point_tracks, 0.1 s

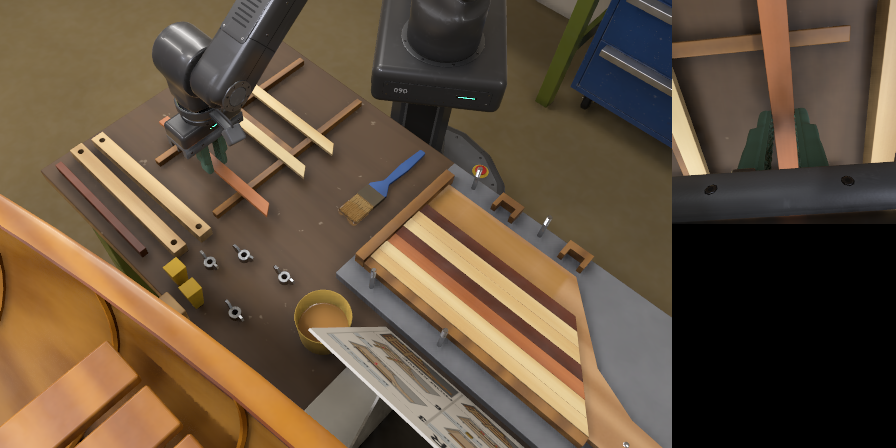R -201 -104 1011, -2 53 85, -69 60 -39, 18. Base. Camera 846, 2 -53 -85
0: (200.9, 109.9, 0.909)
1: (221.9, 153.3, 1.018)
2: (204.2, 166.3, 1.003)
base: (0.000, 0.000, 0.000)

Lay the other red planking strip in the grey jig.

0: (218.7, 102.5, 0.879)
1: (233.8, 151.2, 0.985)
2: (224.2, 158.2, 0.977)
